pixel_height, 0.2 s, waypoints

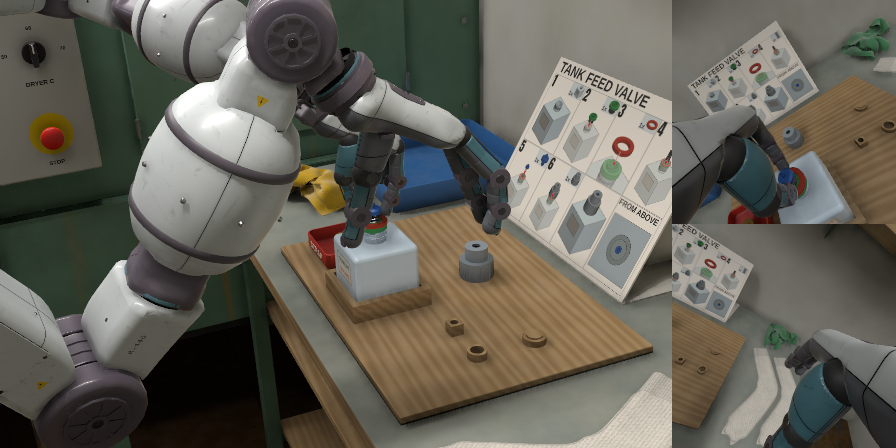R 57 408 855, 1 100 0, 98 -1 18, 119, tips 21 -13 152, 30 130 154, 6 130 155. L 15 565 1252, -1 100 -1, -94 -1 -33, 9, tips 22 -36 153, 24 -76 155, 9 -56 79. Base. Camera 732, -3 43 90, 100 7 0

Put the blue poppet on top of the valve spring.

R419221324500500500500 L373205167500500500503t500502500i500498500m500501501 B500500500
